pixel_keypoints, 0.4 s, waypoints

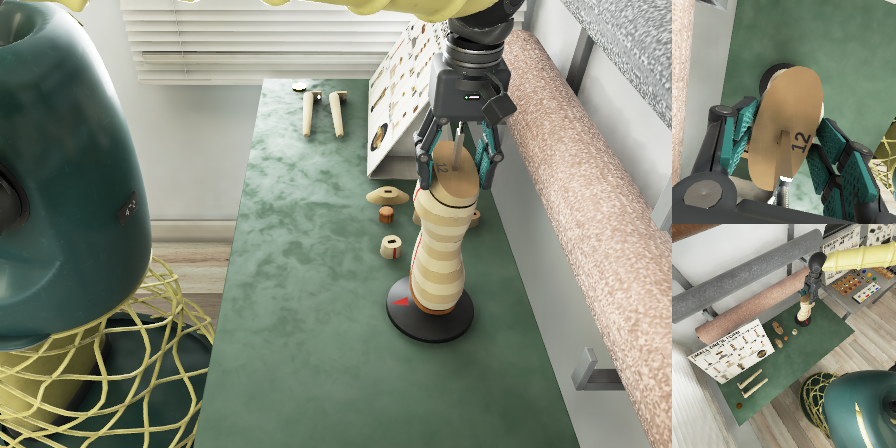R 152 -71 721, 0 75 66, -100 1 0, 63. Base. Camera 698, 1 -75 -66

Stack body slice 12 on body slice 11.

R629290501653417501578418501 B500500500
